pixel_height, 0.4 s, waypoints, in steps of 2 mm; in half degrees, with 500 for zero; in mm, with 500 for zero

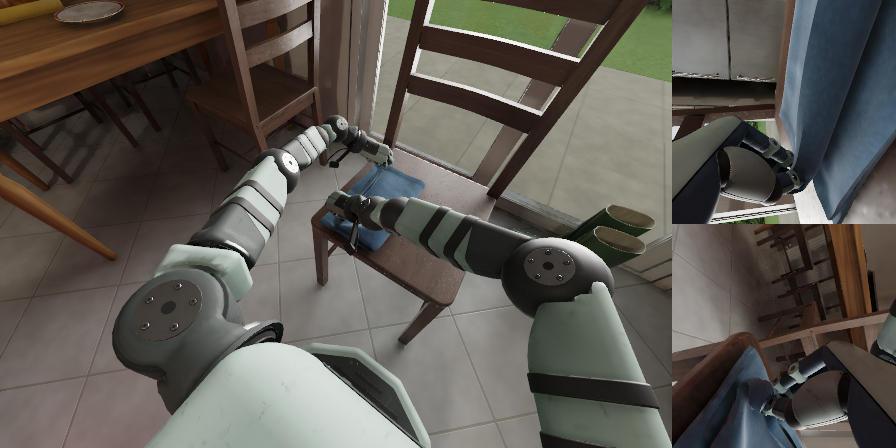R 8 558 424, 8 92 37, -79 -17 59, 0, tips 13 29 105, 18 41 105, 3 40 106, -11 38 103. L 150 554 614, 43 81 38, -82 18 54, 0, tips 12 -32 104, 18 -44 106, 3 -43 105, -11 -38 102. Camera 1049, 0 82 57, 100 0 0

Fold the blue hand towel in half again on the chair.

R334211246504500506500t505540477i495476486m502487492r500500500 L381163248505500507500t507463477i498525487m501512493r500500500
